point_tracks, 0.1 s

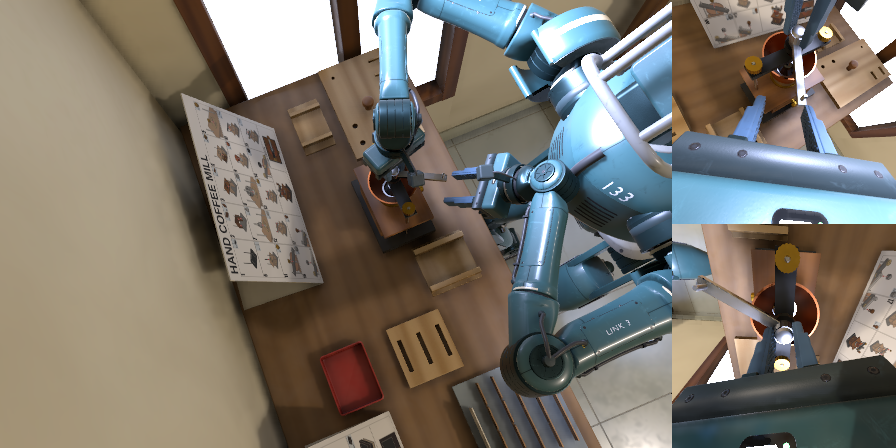R 114 -108 1097, 9 31 95, -78 61 -13, 22. L 232 -69 1068, -61 0 79, 33 -91 25, 46. Base. Camera 1241, -9 -30 -95
0: (393.0, 142.2, 0.983)
1: (400.4, 162.8, 1.099)
2: (384.1, 175.4, 1.094)
10: (507.5, 184.2, 0.973)
11: (459.1, 172.4, 1.076)
12: (449.6, 202.8, 1.060)
base: (0.000, 0.000, 0.000)

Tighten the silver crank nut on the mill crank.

0: (393.3, 141.7, 0.983)
1: (397.5, 162.1, 1.100)
2: (387.5, 175.2, 1.093)
10: (507.4, 184.3, 0.973)
11: (459.2, 172.4, 1.077)
12: (449.7, 202.8, 1.060)
